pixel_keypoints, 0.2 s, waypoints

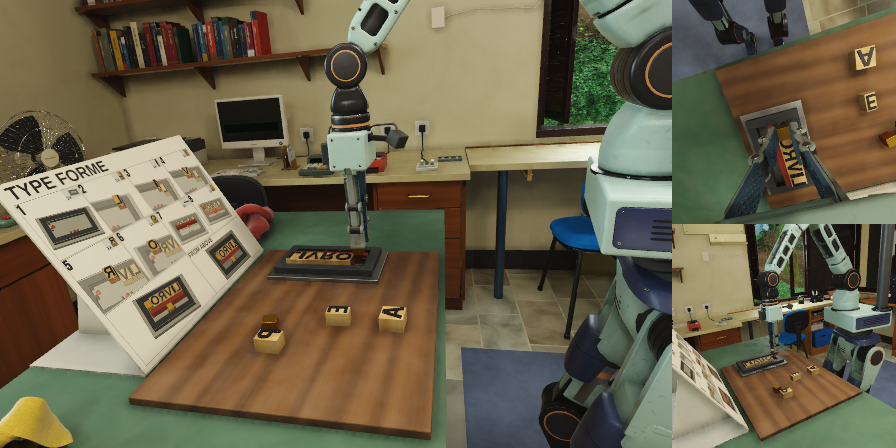R 41 17 778, 9 94 32, -26 33 -91, 21. Base. Camera 1241, -9 -94 -33

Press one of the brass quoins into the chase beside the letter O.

R518414502525509498520519509 B500500500
